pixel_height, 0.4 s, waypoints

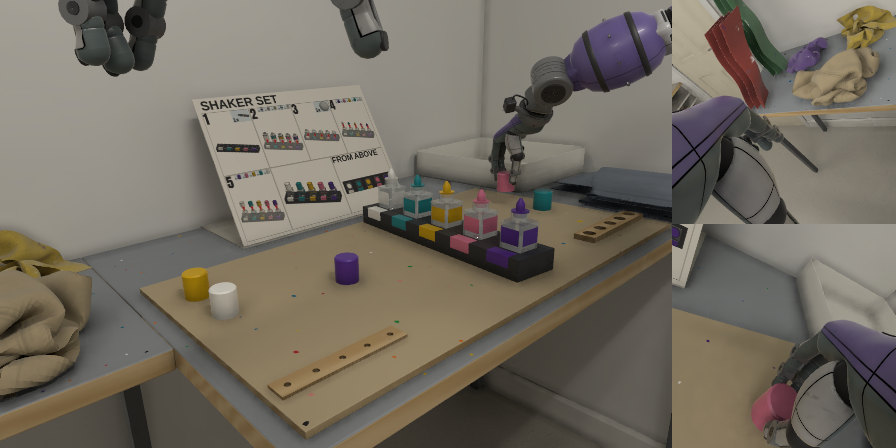R 350 247 1073, 0 100 0, -24 0 97, 28, tips 15 26 124, 24 69 125, 6 69 125, -10 40 61. L -43 -13 257, 0 100 0, 98 0 -20, 96, tips 15 12 123, 21 -106 124, 4 -106 125, -13 -107 122. Base. Camera 318, -2 30 95, 100 5 0

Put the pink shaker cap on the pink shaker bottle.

R502168099500464499485t502518495i499491498m500491497r500501496 L242037331 B500500500
